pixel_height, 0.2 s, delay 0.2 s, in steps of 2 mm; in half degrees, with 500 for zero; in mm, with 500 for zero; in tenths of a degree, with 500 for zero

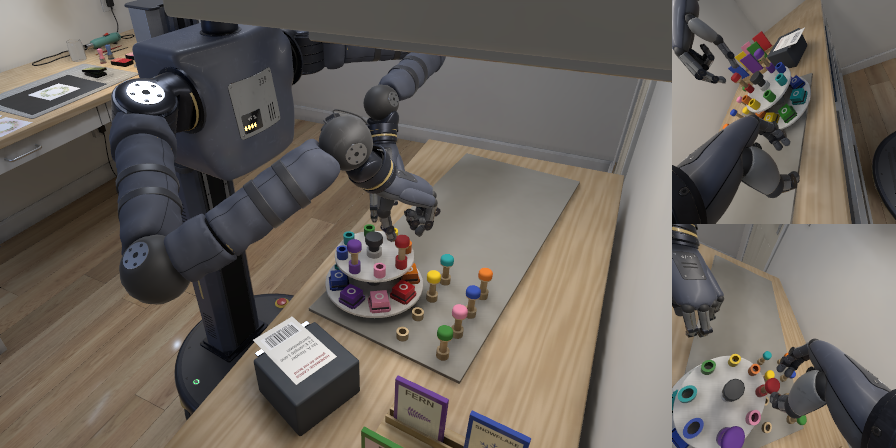R 94 502 691, 1 100 3, 92 -3 38, 31, tips 15 24 125, 23 70 126, 6 70 125, -10 40 66, -21 39 60. L 64 604 908, 0 100 0, -1 0 100, 41, tips 16 -19 124, 23 -74 125, 6 -75 125, -10 -41 66, -22 -38 59. Base. Camera 1479, -2 58 82, 100 4 0

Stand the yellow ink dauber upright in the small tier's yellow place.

R413226491499476499501t500500500i500500500m500500500r500500500l500500499 L376208438500500500499t500500500i500500500r500500500l500500500 B500500500
